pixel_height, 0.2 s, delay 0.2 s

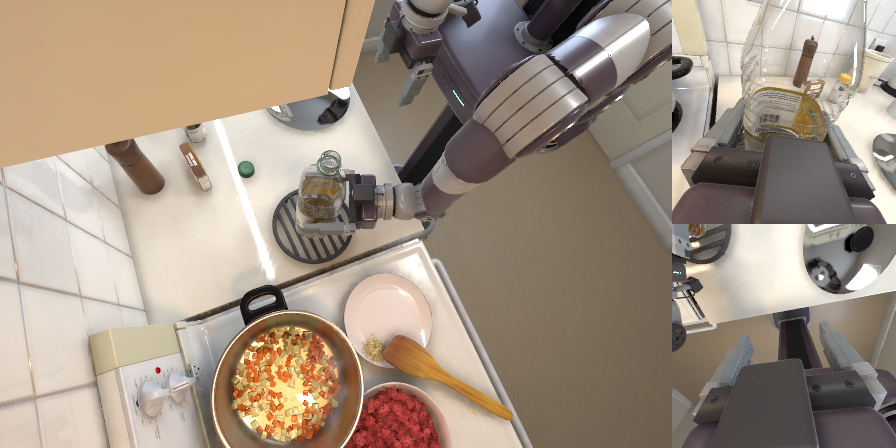R 189 482 475, 0 100 0, -38 0 93, 94. L 45 585 250, -99 17 0, 0 0 100, 94. Camera 706, 15 93 33, 99 -16 0

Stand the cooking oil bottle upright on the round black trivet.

R393076224500500500500 L325200130499500497500
